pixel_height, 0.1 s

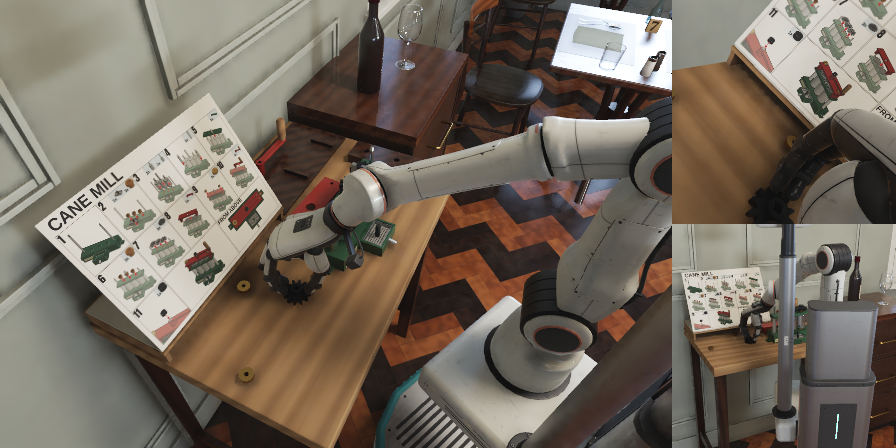R -78 763 546, -2 100 -3, -99 -2 14, 33, tips 22 41 175, 33 94 177, 9 97 177, -14 58 82, -31 59 74. Camera 792, 0 73 69, 100 0 0

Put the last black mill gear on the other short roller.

R296283034500500500485t502518495i499493498m500490497r500501498l500500500
